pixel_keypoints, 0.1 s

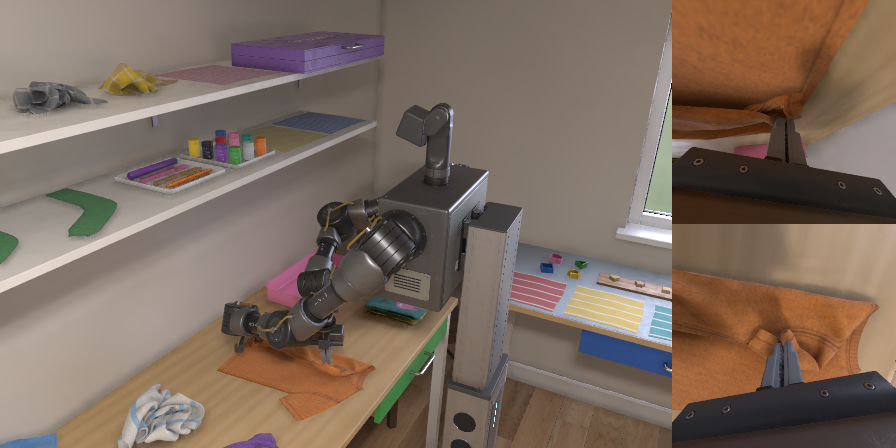R -28 416 1890, 5 86 51, 99 1 -11, 3. L -262 365 2021, 7 44 89, -86 -43 28, 1. Base. Camera 1152, 2 -92 -38

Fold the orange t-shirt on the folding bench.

R492641503492685504497685505 L416636504421653503424655504 B500500500
